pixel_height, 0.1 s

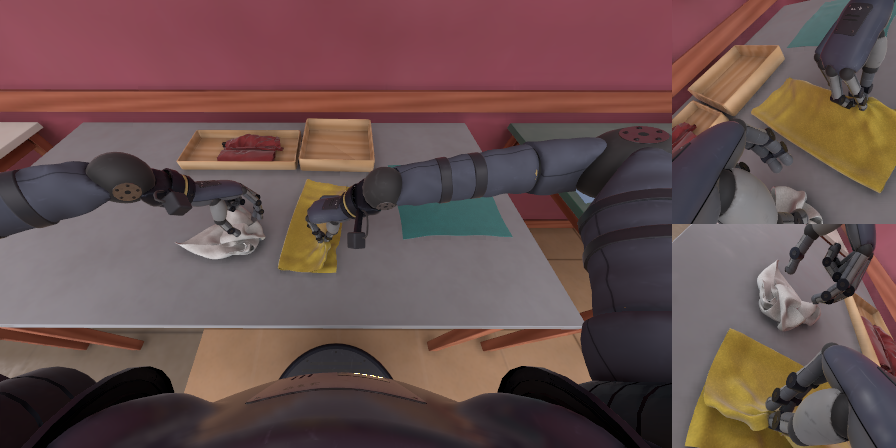R -32 467 296, -5 100 2, -95 -6 31, 0, tips 14 38 126, 24 50 126, 6 52 126, -10 41 57, -21 41 52. L -204 413 300, 18 98 -11, -59 2 -81, 44, tips 15 -17 124, 23 -77 125, 7 -77 125, -10 -40 66, -21 -39 59. Base. Head 0 54. Camera 521, 0 81 58, 100 0 0

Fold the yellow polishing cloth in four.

R319232065501500504501t502516495i498494498m499494497r500502499l500501499 L246221108500500500501t500500500i500500500m500500500r500500500l501500500 B500500500
